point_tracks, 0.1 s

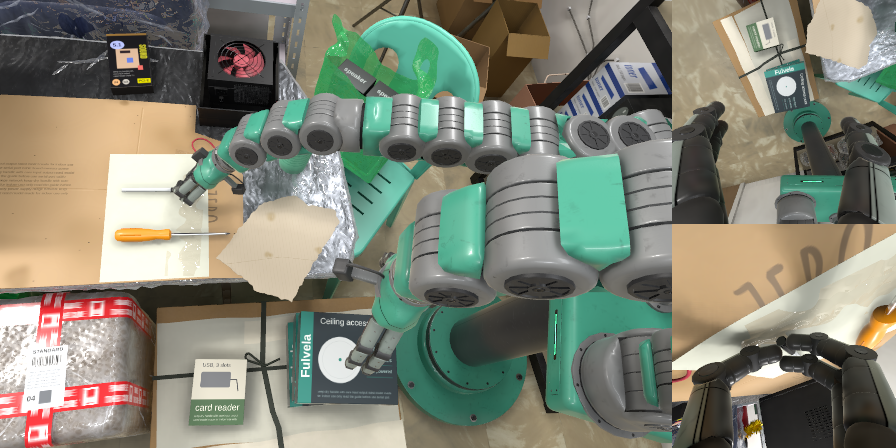R -340 -80 1002, -75 33 57, -17 74 -65, 0, tips 0 -10 130, 12 10 132, -12 2 128. L 52 116 606, -21 39 89, 27 -86 44, 126, tips 0 74 146, 12 -72 147, -12 -72 147. Camera 948, 20 -40 -90
0: (214.1, 165.2, 0.933)
1: (183.4, 183.9, 1.008)
2: (179.9, 190.2, 0.995)
3: (0.000, -0.010, 0.130)
4: (0.012, 0.010, 0.132)
5: (-0.012, 0.002, 0.128)
10: (404.8, 285.7, 0.498)
11: (385.6, 261.1, 0.638)
12: (360.0, 364.0, 0.573)
13: (0.000, 0.074, 0.146)
14: (0.012, -0.072, 0.147)
15: (-0.012, -0.072, 0.147)

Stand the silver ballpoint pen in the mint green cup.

0: (215.6, 155.8, 0.903)
1: (185.8, 176.1, 0.982)
2: (181.6, 182.3, 0.968)
3: (0.000, -0.005, 0.127)
4: (0.012, 0.004, 0.129)
10: (376.7, 272.1, 0.523)
11: (356.5, 256.7, 0.658)
12: (336.1, 342.1, 0.600)
13: (0.000, 0.062, 0.146)
14: (0.012, -0.060, 0.147)
15: (-0.012, -0.060, 0.147)
